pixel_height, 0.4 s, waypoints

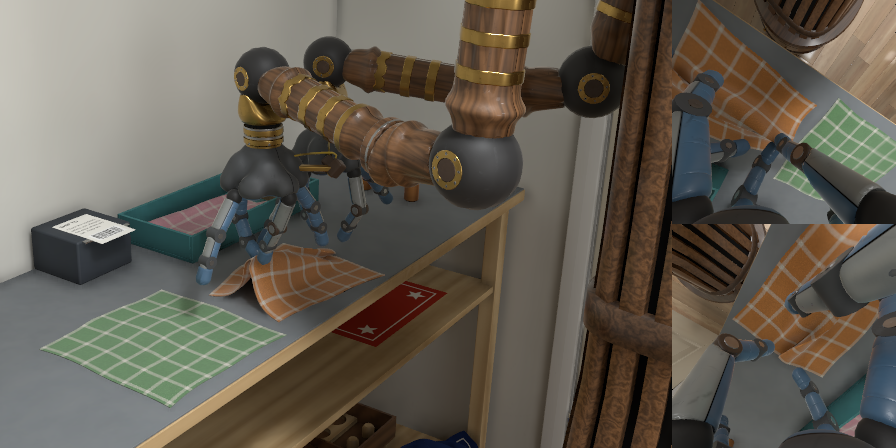R 8 634 1592, 3 100 -2, -71 4 71, 45, tips 0 -32 179, 145 0 158, 0 32 179, -145 0 158. L -89 620 1429, 3 100 -3, 68 -4 -73, 0, tips 0 -6 176, 116 0 177, 0 -22 174, -117 0 177. Base. Camera 700, 1 37 93, 100 -3 0

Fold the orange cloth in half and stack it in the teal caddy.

R328239042499500501501t500500500i500500500m500501500r500500500 L265255080t500475481i501500500m500532478 B500500500
